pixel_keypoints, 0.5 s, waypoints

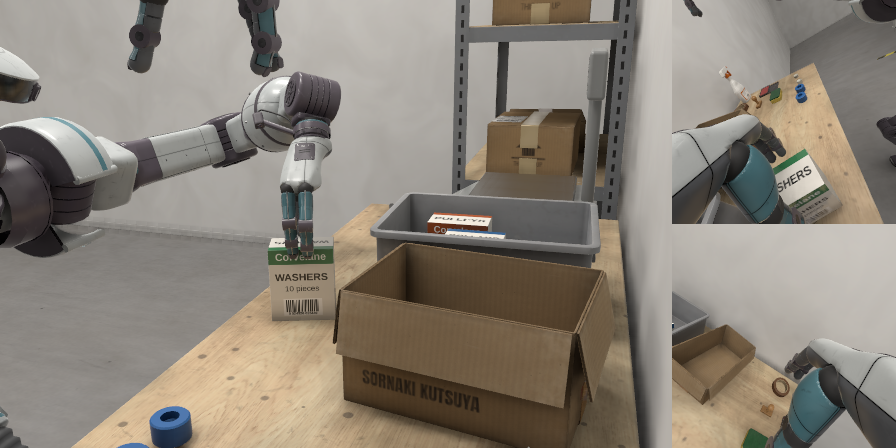R -130 -164 631, 3 96 29, 93 8 -35, 119, tips 21 -13 152, 30 130 154, 6 130 155. L -61 22 1117, 2 96 29, 1 -29 96, 87, tips 21 -4 153, 30 -111 154, 6 -111 155. Camera 484, -3 -96 -29

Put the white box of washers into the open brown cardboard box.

R353096500t500500500 L462451511465538505462566517t500493500i500506500m500506500
